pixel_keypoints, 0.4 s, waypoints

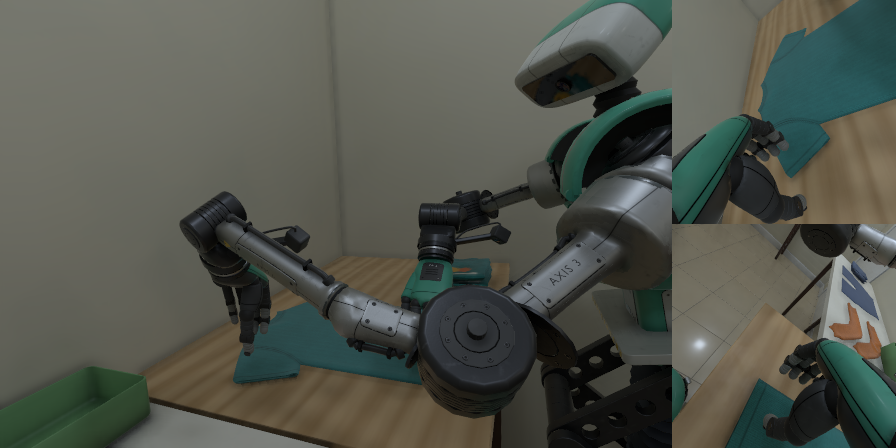R 167 197 666, 6 99 15, -40 16 -90, 53, tips 15 15 124, 21 83 125, 4 84 125, -12 85 122, -28 86 109. L -127 173 646, 2 99 15, -6 15 -99, 57, tips 15 -10 125, 21 -83 125, 4 -83 125, -12 -83 121, -27 -83 111. Base. Camera 1160, -6 -99 -15

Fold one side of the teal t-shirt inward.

R601584503606678500599706506t500498500i500497500m500496500r500496500l500496500 L414573552409693562425665542t500496499i500503500m500504500r500502500l500501498 B500500500
